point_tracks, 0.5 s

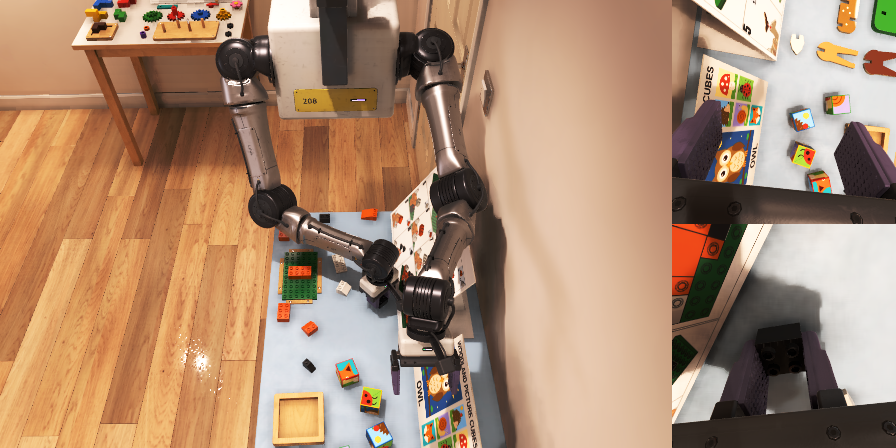R 113 195 1469, 3 64 77, -74 53 -42, 30. L 164 297 1017, 2 96 28, -100 1 2, 94. Base. Camera 1285, -2 -64 -77
0: (378.8, 270.3, 1.376)
1: (383.7, 290.3, 1.479)
2: (370.5, 301.3, 1.458)
10: (425.1, 324.0, 0.984)
11: (392.6, 382.9, 1.018)
12: (454.1, 382.4, 1.016)
base: (0.000, 0.000, 0.000)

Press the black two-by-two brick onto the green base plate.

0: (341.3, 241.2, 1.377)
1: (345.3, 267.0, 1.473)
2: (338.5, 269.6, 1.468)
10: (424.7, 324.0, 0.985)
11: (392.3, 382.9, 1.019)
12: (453.7, 382.3, 1.017)
